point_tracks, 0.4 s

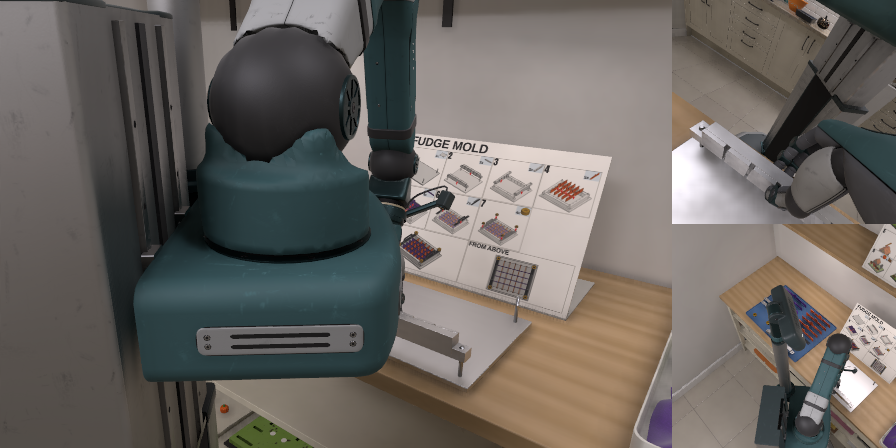R 85 137 806, 25 93 28, -60 37 -70, 15, tips 15 33 124, 23 63 125, 6 63 124. Base. Camera 1309, 0 -95 -33
0: (372.9, 240.8, 0.772)
1: (396.7, 307.7, 0.818)
2: (384.7, 318.9, 0.794)
3: (0.015, 0.033, 0.124)
4: (0.023, 0.063, 0.125)
5: (0.006, 0.063, 0.124)
base: (0.000, 0.000, 0.000)

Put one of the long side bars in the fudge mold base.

0: (373.7, 240.9, 0.772)
1: (395.1, 310.0, 0.813)
2: (388.0, 316.6, 0.798)
3: (0.016, 0.054, 0.116)
4: (0.022, 0.050, 0.121)
5: (0.005, 0.052, 0.119)
